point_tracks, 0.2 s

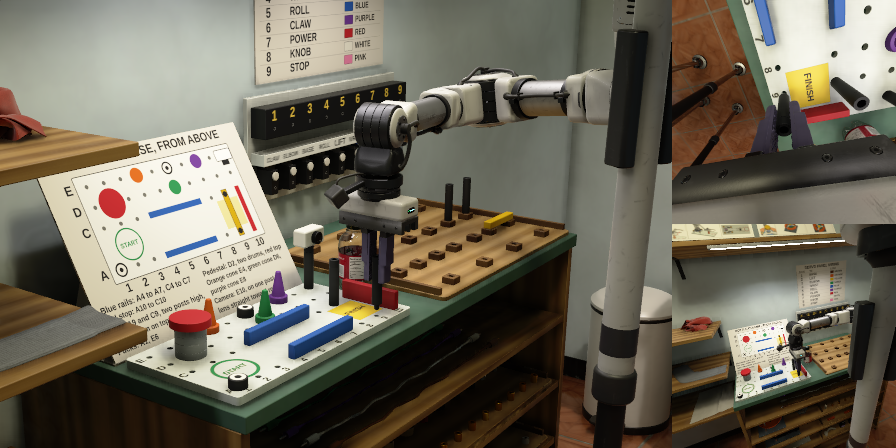R 62 74 1540, -1 96 26, -81 -16 56, 15. Base. Camera 568, 1 -96 -27
0: (377.9, 194.6, 1.509)
1: (386.0, 274.3, 1.530)
2: (366.6, 269.9, 1.550)
base: (0.000, 0.000, 0.000)

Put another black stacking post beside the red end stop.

0: (377.8, 198.5, 1.510)
1: (381.8, 277.2, 1.536)
2: (370.6, 274.6, 1.548)
